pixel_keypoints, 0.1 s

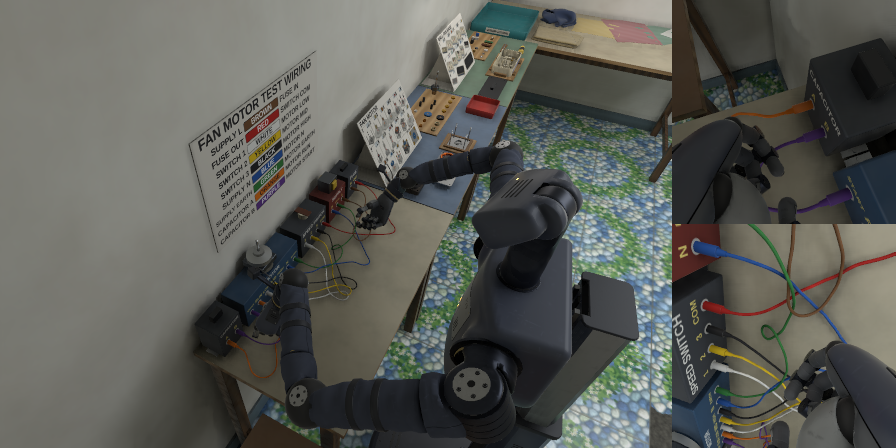R 66 -9 1461, -83 43 -34, 3 66 75, 11, tips 17 29 106, 17 65 108, 7 44 74, -10 41 66, -21 38 59. L -207 273 1251, -23 22 95, 41 -86 30, 10, tips 17 -29 106, 17 -65 108, 7 -43 74, -10 -40 66, -22 -40 59. Camera 1166, 1 -71 -70

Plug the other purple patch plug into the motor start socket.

R547472500t500500500i500500500m499500500r500500500l500500500 L431640499431633499426648499t500500500i500500500m500500500r500499500l500500500
